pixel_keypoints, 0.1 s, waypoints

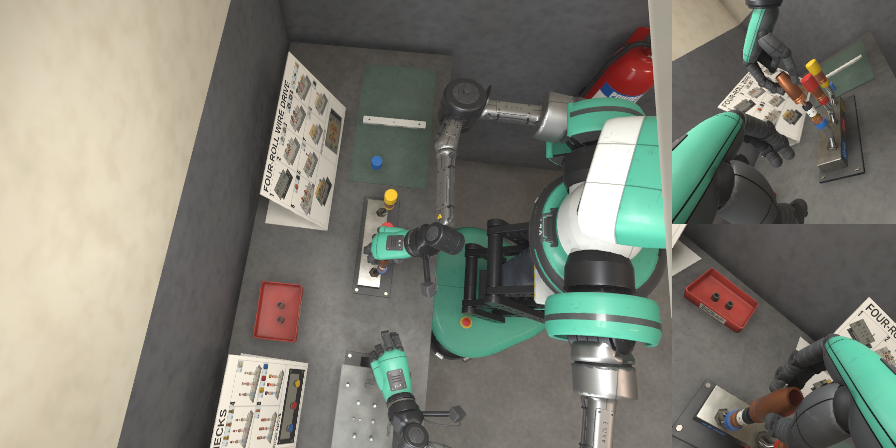R 115 83 1067, 3 27 96, -99 -12 7, 18, tips 15 29 124, 24 61 125, 6 62 125, -11 43 56, -22 42 51. L 128 290 1028, -5 -12 99, 21 97 12, 40, tips 15 -19 124, 24 -74 126, 6 -74 125, -10 -40 66, -22 -39 60. Base. Camera 1281, -5 -29 -96

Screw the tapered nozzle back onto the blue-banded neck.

R551536508551552508542551507t503526491i498487496m500488495r500500500l501499500 L564719500t500500500m500500500r500500500l500500500 B500500500
